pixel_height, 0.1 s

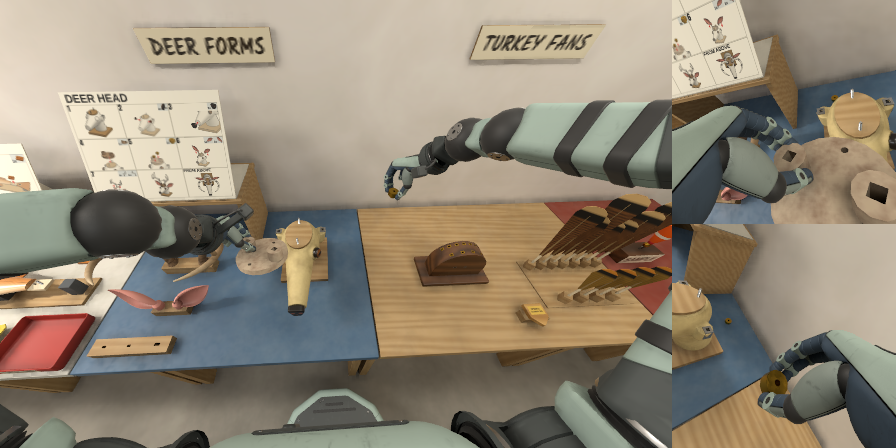R 144 363 429, -15 98 -8, -45 0 90, 19, tips 12 23 105, 20 54 105, 5 54 105, -8 36 47. L -194 398 296, 39 91 11, 55 -14 -82, 23, tips 15 -21 104, 20 -55 105, 6 -57 105, -8 -37 46. Base. Head -3 48. Camera 749, 0 75 66, 100 0 0

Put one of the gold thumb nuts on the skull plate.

R393191387500500500485t501513497i499493498m500494497r500500500 L253235346505491501485t502471488i498513496m500515494r500500500 B500500500
